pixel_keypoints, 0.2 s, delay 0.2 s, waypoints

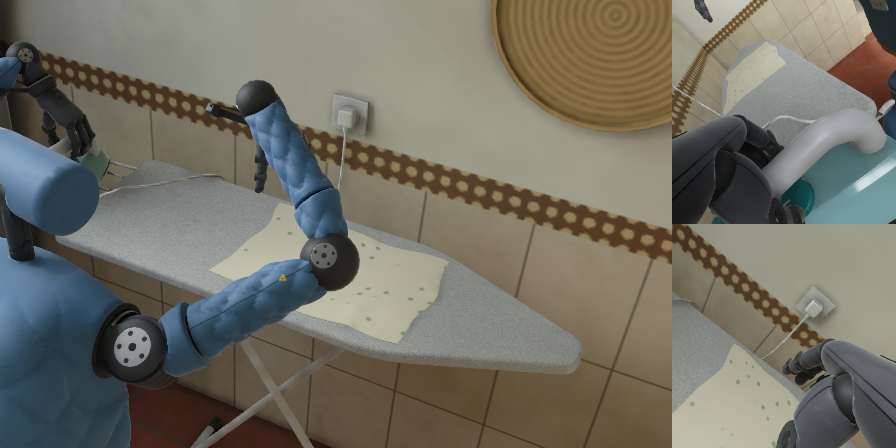R -116 -99 1550, -7 82 56, 42 -49 77, 96, tips 17 -13 122, 29 106 124, 6 107 125, -18 107 121. L -616 -168 1868, -7 82 56, -90 -29 31, 34, tips 16 -23 122, 26 -74 124, 6 -71 123, -15 -69 120. Camera 1930, 7 -82 -56

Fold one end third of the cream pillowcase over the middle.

R441336500 L226319501220383502245395499t500510501i500492501m500490501r499488501
